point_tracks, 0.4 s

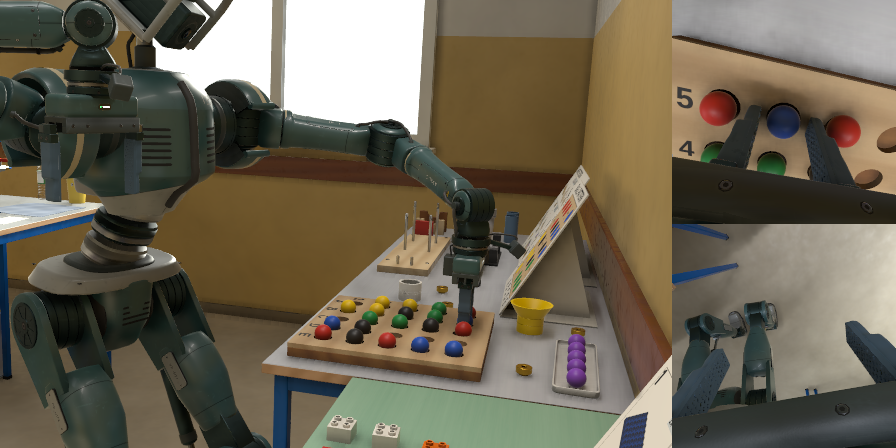R -317 -47 958, -4 98 17, -59 12 -80, 110. L 239 171 1348, -4 98 17, -28 16 -95, 43. Base. Camera 431, 4 -98 -17
0: (92.0, 94.6, 0.938)
1: (133.6, 183.6, 1.010)
2: (49.1, 191.2, 0.906)
10: (468.9, 252.3, 1.327)
11: (462.1, 320.5, 1.318)
12: (465.9, 311.0, 1.378)
base: (0.000, 0.000, 0.000)

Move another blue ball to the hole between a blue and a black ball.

0: (91.8, 94.6, 0.938)
1: (133.5, 183.6, 1.010)
2: (49.0, 191.1, 0.906)
10: (468.1, 253.5, 1.328)
11: (463.3, 318.4, 1.339)
12: (464.5, 315.4, 1.358)
